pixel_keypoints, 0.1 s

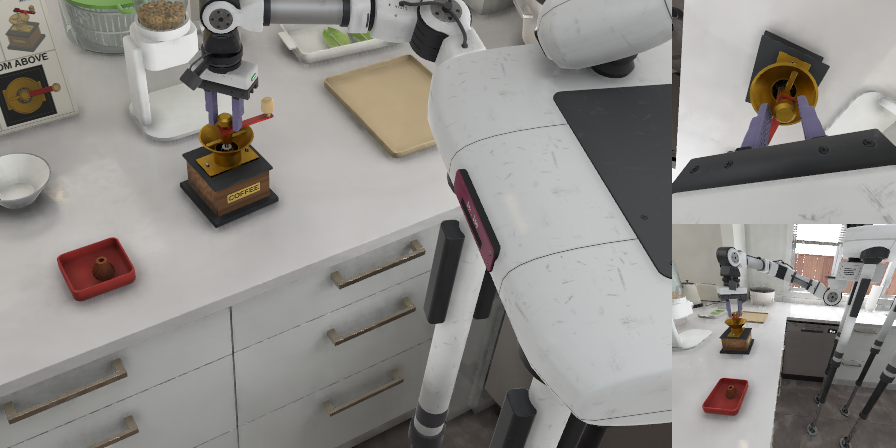R -198 -186 1534, -5 72 69, -94 -26 20, 36. Camera 1116, 5 -72 -69

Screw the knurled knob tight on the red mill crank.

R387259500405342507374345494
